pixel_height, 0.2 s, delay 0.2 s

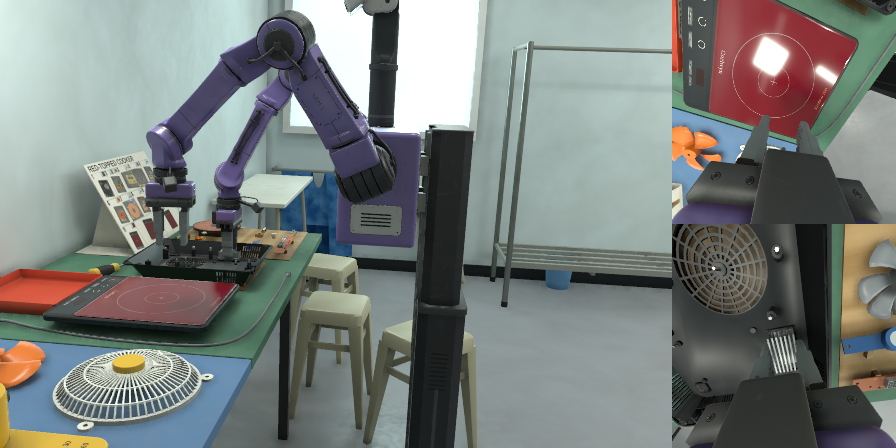R -285 467 1684, 1 100 -1, 11 1 99, 33. L -338 331 1268, 0 100 0, 100 0 6, 40. Base. Camera 510, 1 22 98, 100 -4 0

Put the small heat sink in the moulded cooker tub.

R229248047491500496467 L171238179 B500500500
